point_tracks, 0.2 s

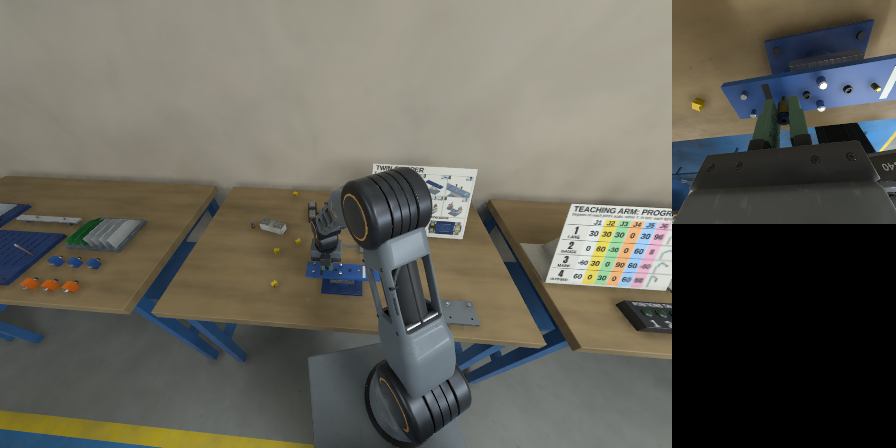R -30 137 770, 0 70 72, 100 5 -4, 15. Base. Head -10 46. Camera 763, 0 -69 -72
0: (325.2, 240.5, 0.684)
1: (321.2, 262.6, 0.770)
2: (331.3, 263.1, 0.769)
base: (0.000, 0.000, 0.000)
head: (-0.175, 0.803)

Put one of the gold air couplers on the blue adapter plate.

0: (325.2, 242.3, 0.688)
1: (323.4, 263.9, 0.775)
2: (329.2, 264.2, 0.774)
head: (-0.172, 0.804)
